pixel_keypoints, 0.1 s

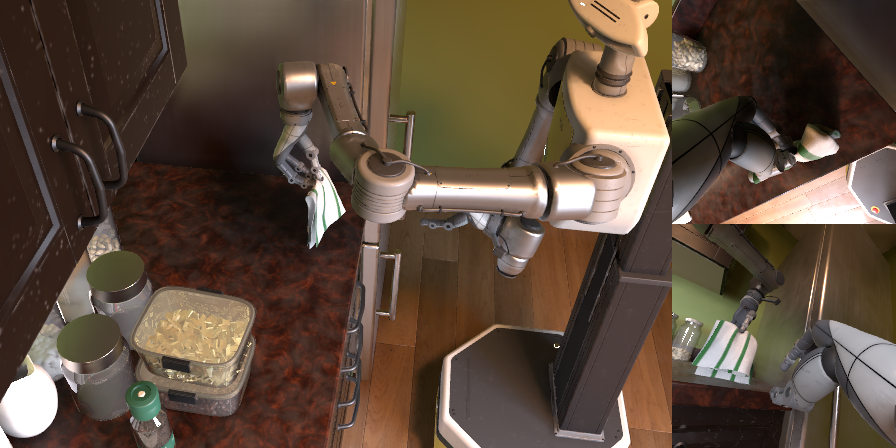R 200 -26 1688, -89 19 41, -32 -91 -27, 15, tips 15 29 134, 16 73 136, 7 47 80, -11 43 71. L -48 -101 1615, 58 73 37, 81 -43 -41, 0, tips 17 -42 134, 26 -53 135, 7 -54 136, -11 -51 132. Camera 2099, 1 -73 -69

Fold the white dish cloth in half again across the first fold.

R636466500588494500583469499t500500500i500500500m500500500r500500500 L446370501482429502475435502t506456475i491526486m499516491r500499500
